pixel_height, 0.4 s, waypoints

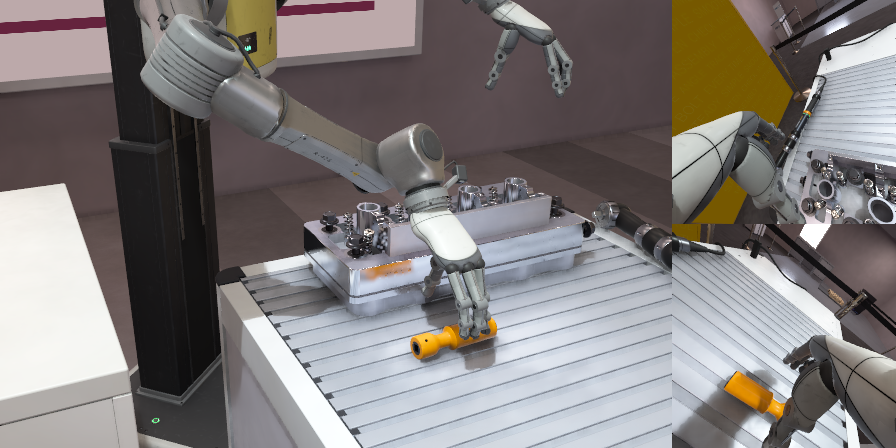R 172 539 950, -1 100 3, 45 3 -89, 104, tips 9 -10 133, 25 112 135, 6 113 135, -11 113 131. L 334 293 1304, 0 100 0, -94 0 35, 104, tips 9 10 133, 25 -112 135, 6 -113 135, -11 -113 131. Camera 612, 0 39 92, 100 1 0

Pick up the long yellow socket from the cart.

R461303074497499499500t500500500i500500500m500500500r500500500 L524085320500500500500
